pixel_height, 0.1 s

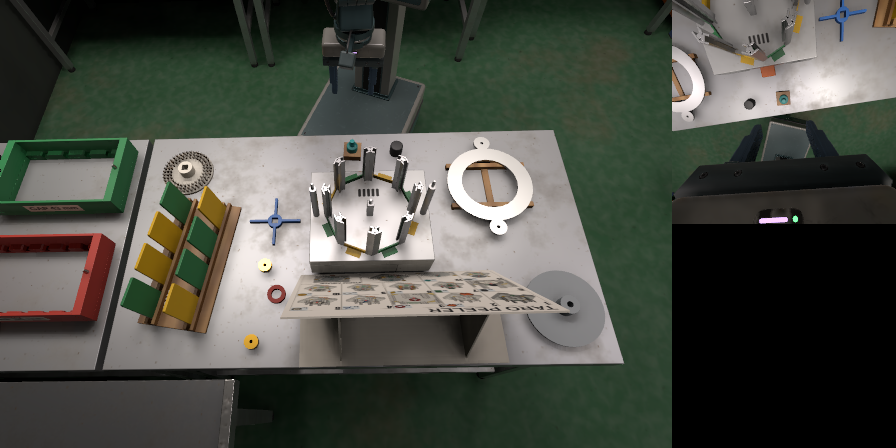R 18 614 601, 0 100 0, -100 0 6, 62. Base. Camera 848, -2 90 43, 100 3 0

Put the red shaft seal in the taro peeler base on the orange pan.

R352086234 B506500501
